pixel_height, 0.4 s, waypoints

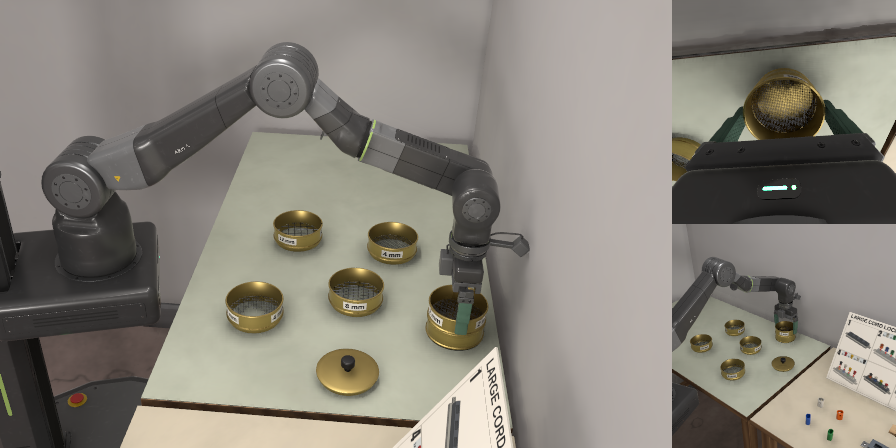R 245 821 1029, 0 100 0, -8 0 -100, 106. Base. Camera 878, 1 53 85, 100 -3 0

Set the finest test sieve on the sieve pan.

R458306057500500500504 B500500500
